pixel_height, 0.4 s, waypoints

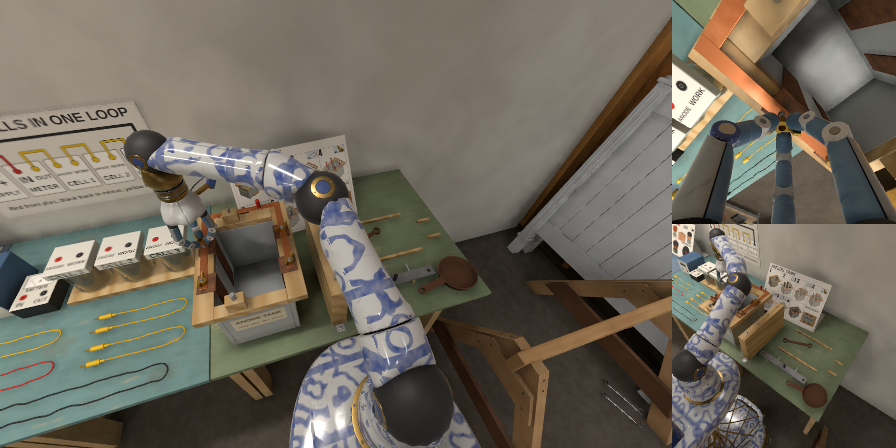R -338 531 430, 0 100 0, 54 0 -84, 11, tips 0 -15 147, 11 5 147, -12 7 147. Base. Camera 774, 0 74 67, 100 0 0

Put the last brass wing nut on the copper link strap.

R201240235501500500489t499510495i493497496m514488491 B500500500
